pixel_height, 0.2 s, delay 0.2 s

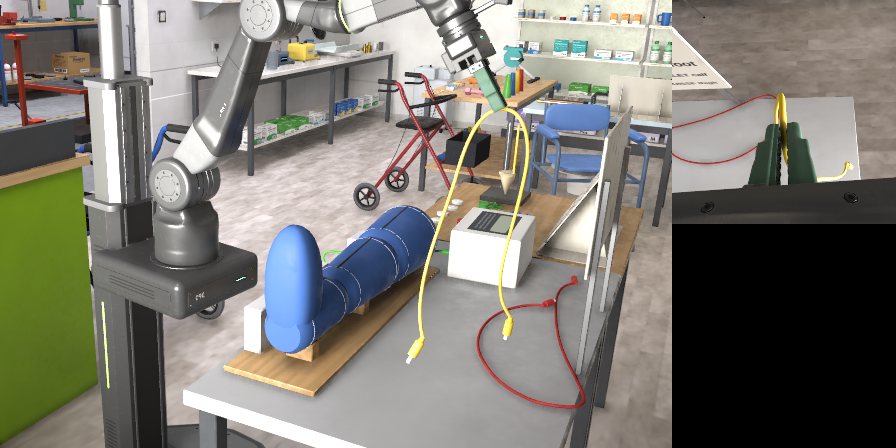R 271 187 1224, 50 84 -21, -39 0 -92, 5. Base. Camera 737, 1 31 95, 100 -3 0

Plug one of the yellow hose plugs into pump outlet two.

R495095561500500500495 B500500500
